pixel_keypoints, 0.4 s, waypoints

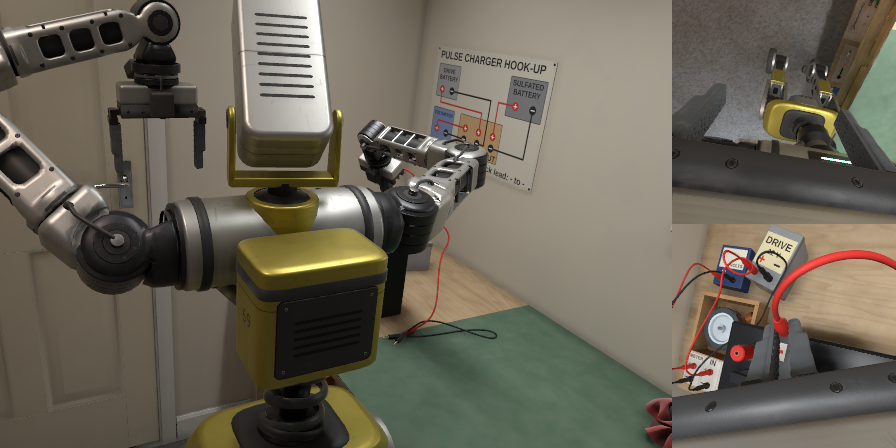R 139 -97 1509, 23 56 80, 75 42 -51, 11. L -277 -98 869, -7 93 35, 89 -10 45, 110. Base. Camera 754, 7 -93 -35

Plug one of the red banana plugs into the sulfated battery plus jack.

R512387495523423495530426499 L321290500 B500500500
